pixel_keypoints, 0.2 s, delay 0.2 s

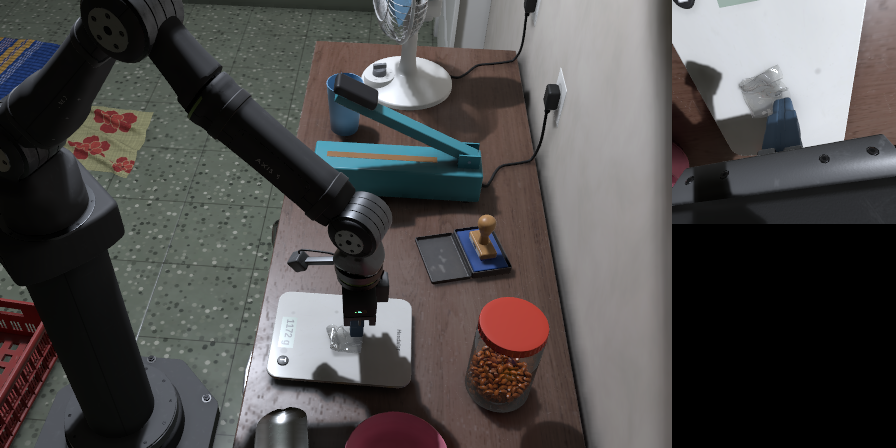R 32 163 1133, 0 73 69, -3 -69 73, 0. Camera 1759, 0 -72 -70

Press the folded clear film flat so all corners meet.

R520578505519664503518644507
